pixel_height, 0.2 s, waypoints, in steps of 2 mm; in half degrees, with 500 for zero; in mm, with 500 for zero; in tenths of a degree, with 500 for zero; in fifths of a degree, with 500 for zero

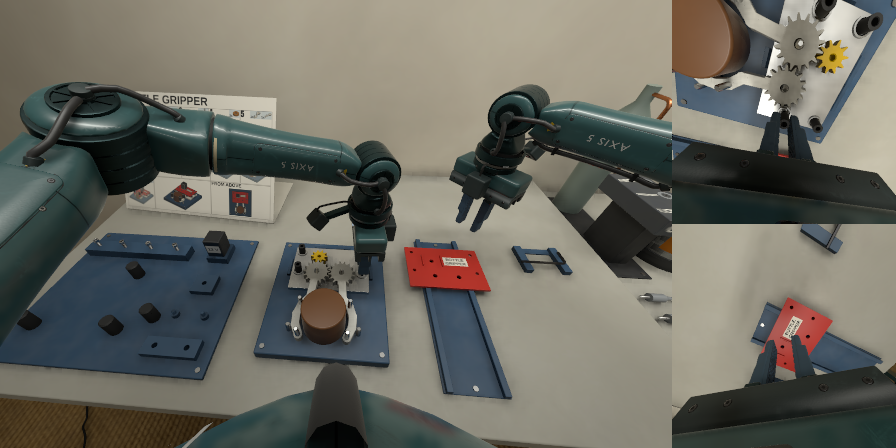R 261 341 388, 0 100 0, 58 0 -82, 22. L 52 397 325, 0 100 0, -1 0 100, 12. Base. Head 0 42. Camera 1278, 0 67 74, 100 0 0

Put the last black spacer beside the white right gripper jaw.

L362265438499500500488 B500500500 E499500
